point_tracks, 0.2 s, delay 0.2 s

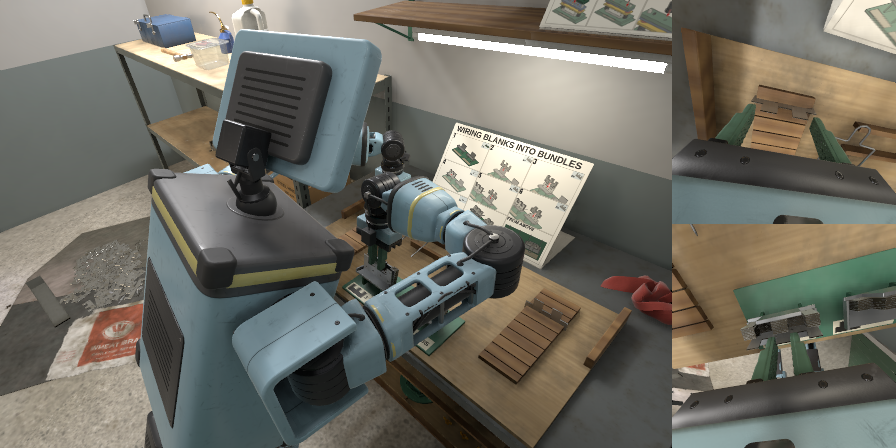R 105 97 1008, 1 84 54, 65 41 -64, 19. L 185 -64 1283, 9 80 59, 64 41 -65, 77. Base. Camera 800, -10 -80 -60
0: (378.4, 221.6, 0.943)
1: (370.6, 257.6, 1.021)
2: (381.5, 264.8, 0.996)
10: (391.6, 170.9, 1.212)
11: (403.1, 209.1, 1.251)
12: (381.3, 197.9, 1.315)
base: (0.000, 0.000, 0.000)

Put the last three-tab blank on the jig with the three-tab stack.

0: (378.8, 222.5, 0.945)
1: (373.5, 260.0, 1.017)
2: (379.1, 263.7, 1.004)
10: (391.7, 172.5, 1.216)
11: (403.2, 210.5, 1.255)
12: (381.4, 199.3, 1.319)
